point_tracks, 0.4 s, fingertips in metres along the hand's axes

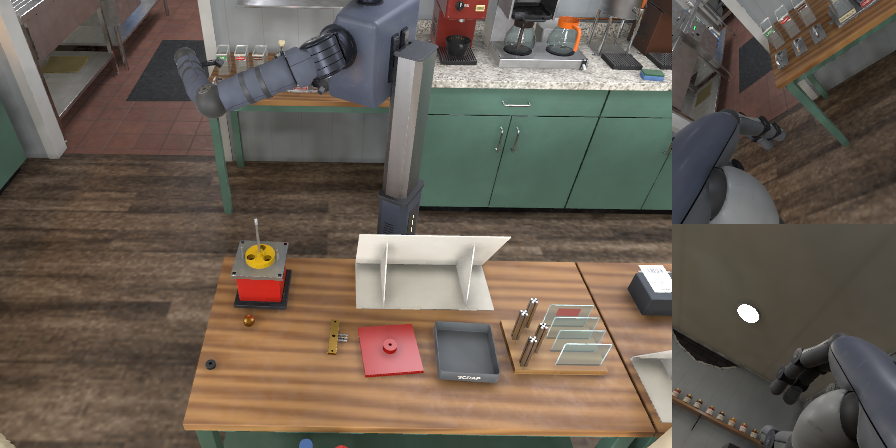R -242 -640 2093, -99 13 -8, -4 -75 -66, 26, tips 15 26 124, 24 68 125, 7 67 125, -10 40 66, -21 40 59. L -485 -467 1869, -3 70 71, 13 71 -69, 96, tips 15 12 123, 24 -106 124, 6 -106 125, -10 -40 66, -21 -39 60. Base. Camera 2000, 1 -76 -65
0: (304.6, 62.1, 2.103)
1: (275.9, 70.5, 2.108)
2: (274.5, 59.6, 2.078)
3 thumb: (0.015, 0.026, 0.124)
4 index: (0.024, 0.068, 0.125)
5 middle: (0.007, 0.067, 0.125)
6 ring: (-0.010, 0.040, 0.066)
7 little: (-0.021, 0.040, 0.059)
10: (195.5, 63.4, 1.783)
11: (200.3, 102.7, 1.829)
12: (201.8, 85.5, 1.909)
13 thumb: (0.015, 0.012, 0.123)
14 index: (0.024, -0.106, 0.124)
15 middle: (0.006, -0.106, 0.125)
16 ring: (-0.010, -0.040, 0.066)
17 little: (-0.021, -0.039, 0.060)
base: (0.000, 0.000, 0.000)

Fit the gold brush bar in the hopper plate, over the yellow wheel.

0: (304.5, 62.1, 2.104)
1: (275.8, 70.6, 2.109)
2: (274.4, 59.6, 2.078)
3 thumb: (0.016, 0.026, 0.124)
6 ring: (-0.010, 0.041, 0.065)
10: (195.4, 63.4, 1.784)
11: (200.2, 102.7, 1.829)
12: (201.7, 85.5, 1.910)
15 middle: (0.007, -0.106, 0.125)
base: (-0.067, 0.000, 0.000)
